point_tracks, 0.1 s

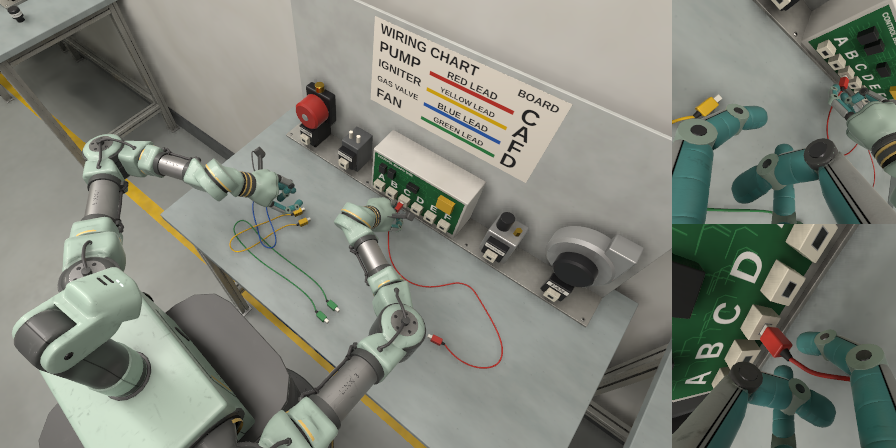R 164 -37 1160, 51 -14 85, -39 84 37, 31, tips 0 28 102, 18 10 147, -19 10 147. L -103 -82 1094, 69 7 72, 58 -64 -50, 36, tips 0 -29 102, 21 -12 147, -21 -12 147. Base. Camera 1896, -3 -52 -85
0: (374.8, 214.8, 1.058)
1: (397.3, 202.0, 1.150)
2: (389.3, 217.4, 1.169)
3: (0.000, 0.028, 0.102)
4: (0.018, 0.010, 0.147)
5: (-0.019, 0.010, 0.147)
10: (258.5, 186.0, 1.008)
11: (301.7, 184.8, 1.080)
12: (290.4, 199.0, 1.109)
13: (0.000, -0.029, 0.102)
14: (0.021, -0.012, 0.147)
15: (-0.021, -0.012, 0.147)
base: (0.000, 0.000, 0.000)

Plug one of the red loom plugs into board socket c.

0: (374.8, 214.8, 1.058)
1: (397.2, 202.3, 1.151)
2: (389.4, 217.2, 1.169)
4: (0.014, 0.008, 0.147)
5: (-0.014, 0.008, 0.147)
10: (258.6, 185.9, 1.009)
11: (301.7, 184.7, 1.081)
12: (290.4, 198.9, 1.109)
13: (0.000, -0.028, 0.102)
14: (0.022, -0.012, 0.147)
